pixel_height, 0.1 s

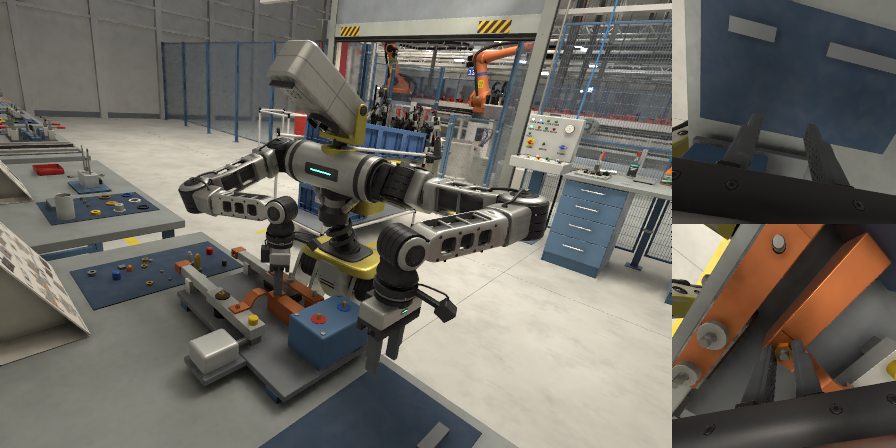R -99 488 829, 0 100 0, 15 0 -99, 18. L 123 421 515, 0 100 0, -70 0 -71, 45. Base. Camera 588, 3 34 94, 99 -10 0

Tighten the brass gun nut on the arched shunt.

R277287101500501500482 L381357167500500500500
